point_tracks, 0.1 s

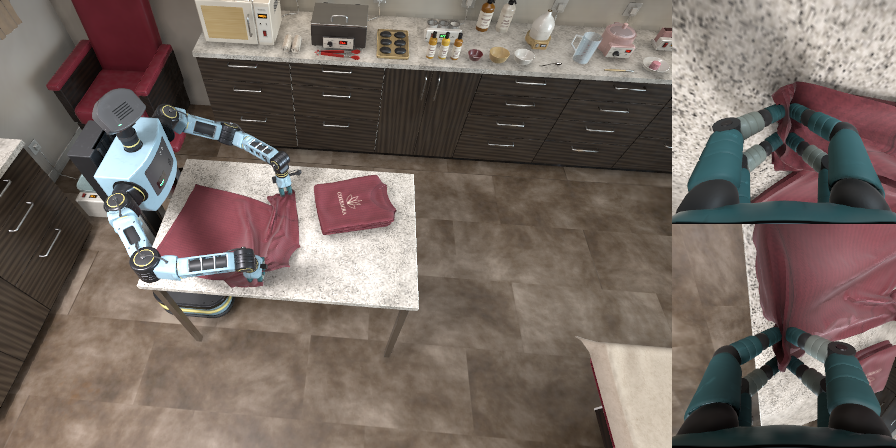R -296 179 1517, 1 27 96, 3 -96 27, 1, tips 19 -9 129, 19 8 129, -19 8 129, -19 -7 129. L -247 -154 1930, -1 56 83, 35 78 -52, 1, tips 19 11 129, 19 -6 127, -19 -8 128, -19 9 128. Base. Camera 1540, 1 -56 -83
0: (250.2, 264.5, 1.401)
1: (256.9, 272.7, 1.514)
2: (257.3, 267.2, 1.520)
3: (0.019, -0.009, 0.129)
4: (0.019, 0.008, 0.129)
5: (-0.019, 0.008, 0.129)
6: (-0.019, -0.007, 0.129)
10: (281.4, 174.9, 1.830)
11: (284.6, 192.8, 1.924)
12: (283.4, 189.7, 1.935)
13: (0.019, 0.011, 0.129)
14: (0.019, -0.006, 0.127)
15: (-0.019, -0.008, 0.128)
16: (-0.019, 0.009, 0.128)
base: (0.000, 0.000, 0.000)

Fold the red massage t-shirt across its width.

0: (253.3, 260.8, 1.423)
1: (258.8, 274.8, 1.525)
2: (259.4, 269.9, 1.534)
3: (0.019, 0.008, 0.120)
4: (0.019, -0.018, 0.112)
5: (-0.019, -0.019, 0.113)
6: (-0.019, 0.019, 0.112)
10: (281.5, 174.4, 1.833)
11: (284.6, 192.3, 1.927)
12: (283.5, 189.3, 1.937)
13: (0.018, -0.005, 0.120)
14: (0.019, 0.016, 0.114)
15: (-0.019, 0.017, 0.113)
16: (-0.019, -0.016, 0.113)
